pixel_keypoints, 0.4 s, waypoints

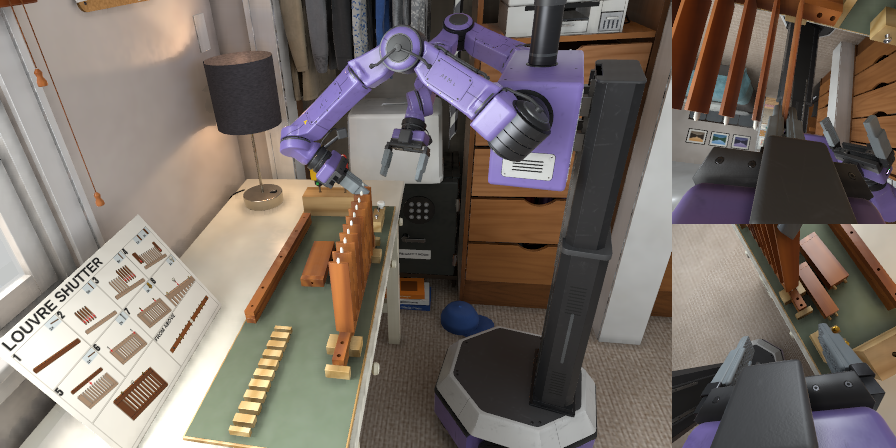R 181 -139 1287, -26 96 -7, -85 -20 49, 94. L 69 -83 1177, 80 57 16, 20 -51 84, 7. Base. Camera 746, -9 -86 -50

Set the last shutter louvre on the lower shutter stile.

R574364500 L489410502528446507525458497 B500500500
